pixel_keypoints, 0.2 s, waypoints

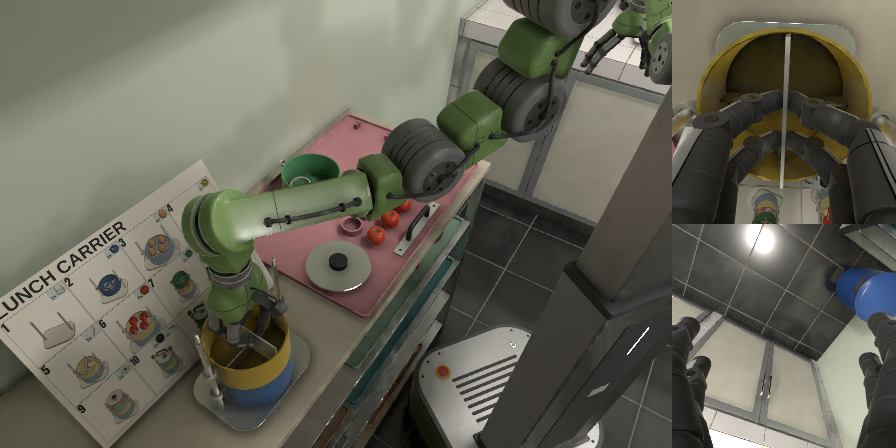R 716 -401 1302, 0 69 72, -100 -5 4, 126, tips 18 -74 147, 18 74 147, -18 74 147, -18 -74 147. L -147 173 827, 0 69 72, -55 60 -58, 0, tips 18 7 146, 18 -6 147, -18 -6 146, -18 7 146. Base. Camera 859, 0 -69 -72

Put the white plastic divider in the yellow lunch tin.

R797196500806266500748264500i500500500m500500500r500500500 L399592504t500486492i500522489m500524486r500477487 B500500500
